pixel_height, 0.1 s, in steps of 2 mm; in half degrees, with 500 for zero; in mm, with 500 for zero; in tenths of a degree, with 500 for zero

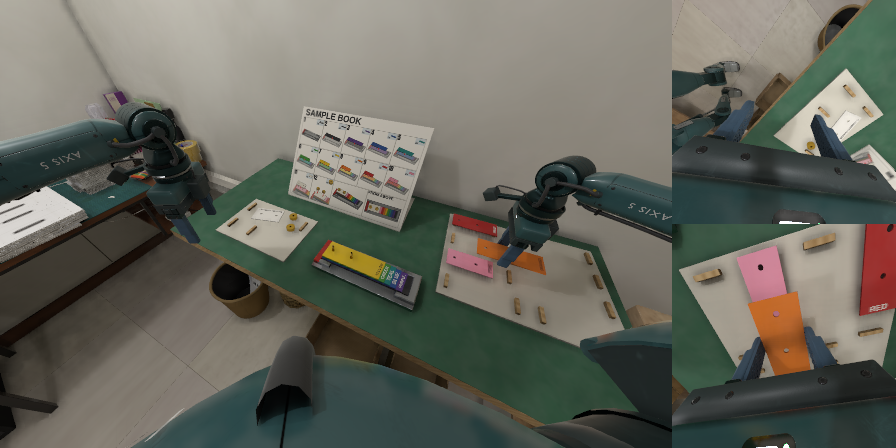R 401 416 344, 0 100 0, 45 0 89, 54. L -296 338 363, 0 100 0, -1 0 100, 80. Base. Camera 1370, 0 68 73, 100 0 0

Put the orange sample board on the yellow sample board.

R483250478500500500490 L201222516 B500500500
